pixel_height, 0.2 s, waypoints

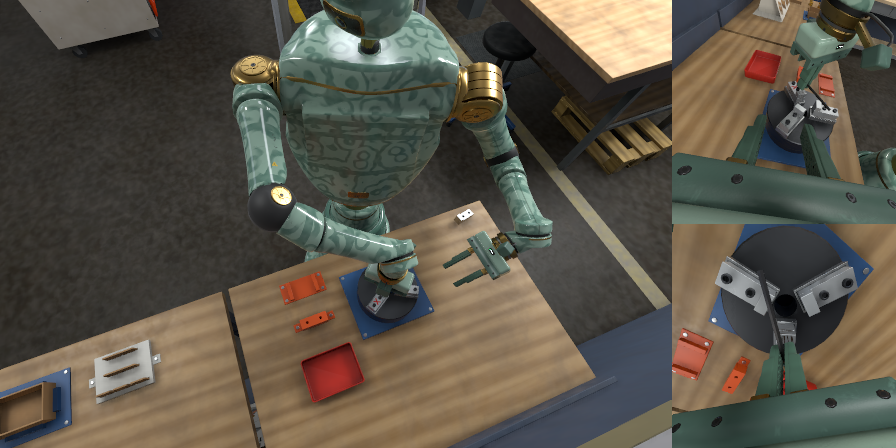R 118 896 246, -5 99 -10, 91 0 -41, 4. L 293 833 274, -80 49 -33, -38 1 93, 42. Base. Camera 1029, -1 89 45, 100 1 0

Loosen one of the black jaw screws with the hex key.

R379291133511406500496 L452273197500500500499 B500500500
